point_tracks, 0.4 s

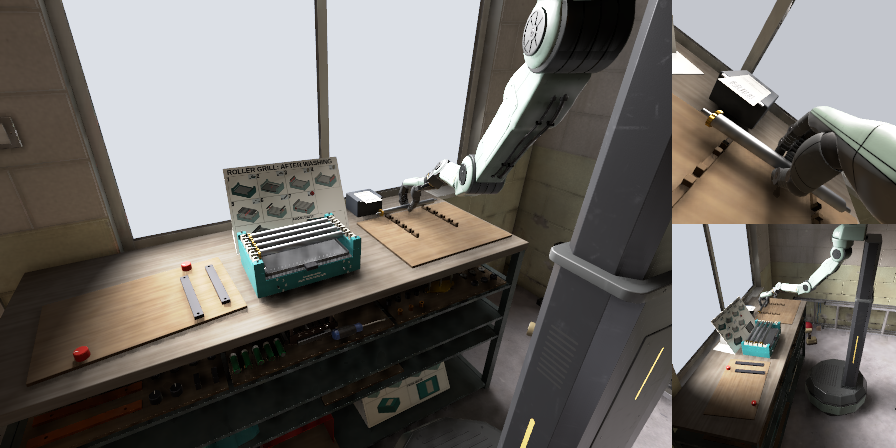R 298 -77 1471, -10 77 63, -44 -60 67, 16, tips 19 37 148, 30 73 150, 8 73 149, -14 51 67. Base. Camera 633, -1 -90 -44
0: (413.4, 180.0, 1.396)
1: (409.0, 207.0, 1.459)
2: (404.0, 202.1, 1.483)
3: (0.019, 0.037, 0.148)
4: (0.030, 0.073, 0.150)
5: (0.008, 0.073, 0.149)
6: (-0.014, 0.051, 0.067)
base: (0.000, 0.000, 0.000)

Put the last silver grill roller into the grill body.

0: (413.3, 177.1, 1.391)
1: (407.8, 203.3, 1.459)
2: (404.9, 200.4, 1.473)
3: (0.021, 0.054, 0.144)
4: (0.030, 0.065, 0.147)
5: (0.008, 0.065, 0.146)
6: (-0.014, 0.052, 0.067)
